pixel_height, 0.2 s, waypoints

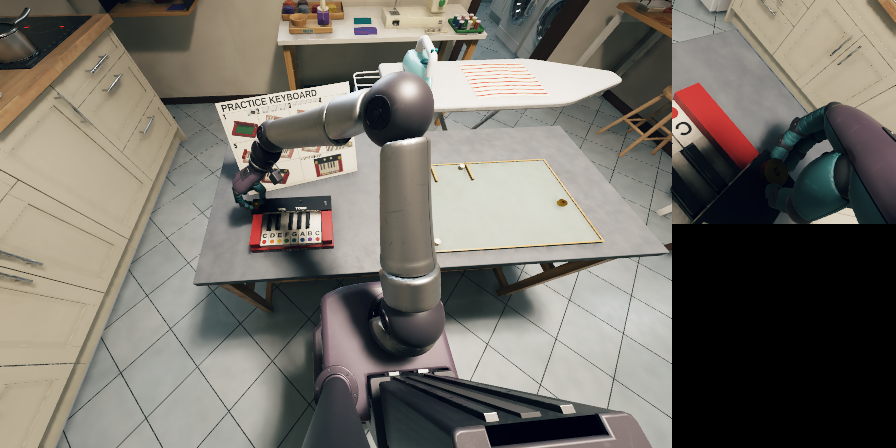R -256 585 412, 0 100 -1, -93 0 -38, 19, tips 13 28 124, 24 63 124, 6 61 124, -10 42 56, -22 42 51. Base. Head -4 60. Camera 666, 0 87 50, 100 0 0

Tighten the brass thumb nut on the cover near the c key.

R254203080500555500485t505519494i499496499m500498499r500500500l500500500 B500500500
